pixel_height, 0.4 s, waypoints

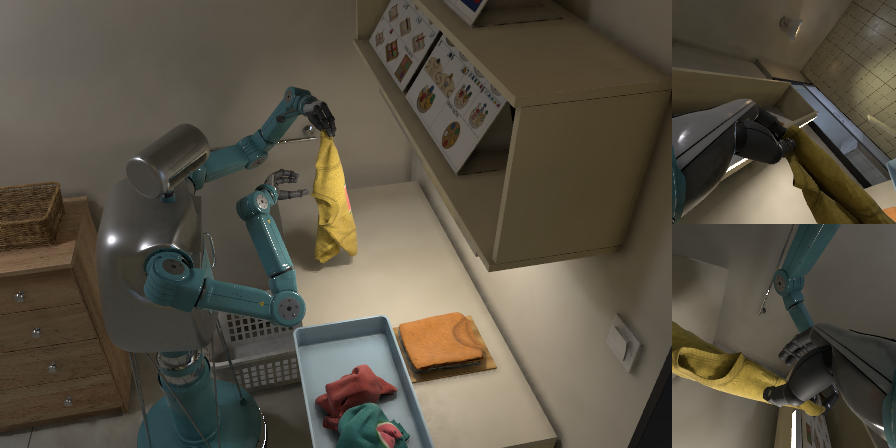R -140 975 1497, 82 29 49, -48 -11 87, 50, tips 15 15 125, 21 80 126, 4 79 126. L -46 851 1574, 43 55 -71, -28 83 48, 0, tips 21 -49 121, 21 -59 126, 5 -46 121. Base. Camera 1378, -2 60 80, 100 3 0

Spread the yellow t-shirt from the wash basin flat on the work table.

R298173420491508489498t500501500i500499500m500499500 L331133525500500500500t500473483i498529486m500504498 B500500500
